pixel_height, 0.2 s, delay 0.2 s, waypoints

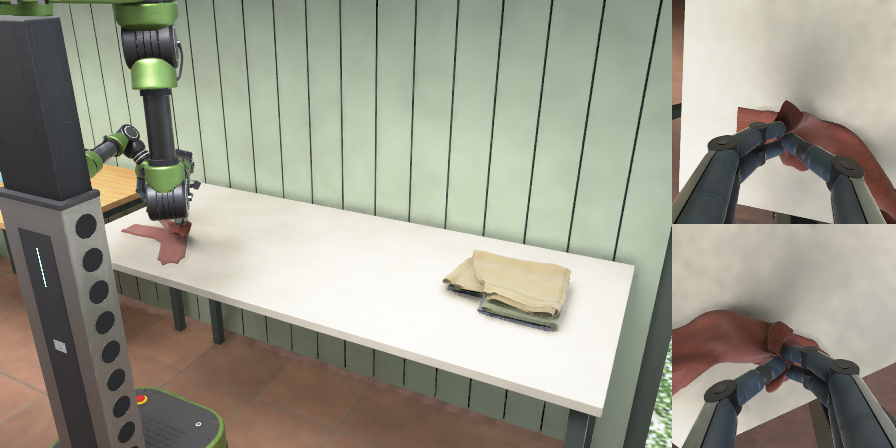R -529 751 1804, 0 100 0, 57 0 -82, 0, tips 0 -6 142, 12 7 144, -12 7 144. L -676 750 2007, 0 100 0, 95 0 -31, 0, tips 0 6 141, 12 -7 144, -12 -6 144. Base. Camera 856, -1 39 92, 100 2 0

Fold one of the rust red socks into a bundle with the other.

R173230077500501500500t500517491i500486494m500485493 L147208078499500500500t500484492i500513494m500512495 B500501500
